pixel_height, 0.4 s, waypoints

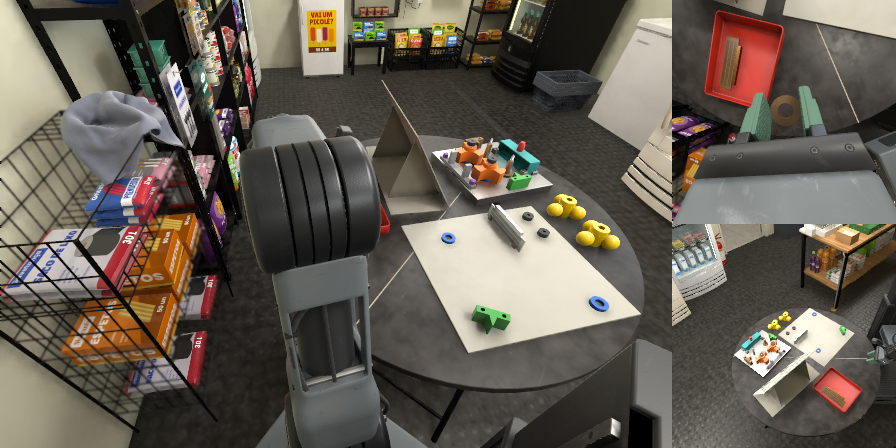R -9 429 572, 52 78 35, 57 -1 -82, 36. Base. Head -54 43. Camera 673, 0 68 73, 100 0 0

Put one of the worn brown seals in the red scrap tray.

R331188243500500500490 B544499464
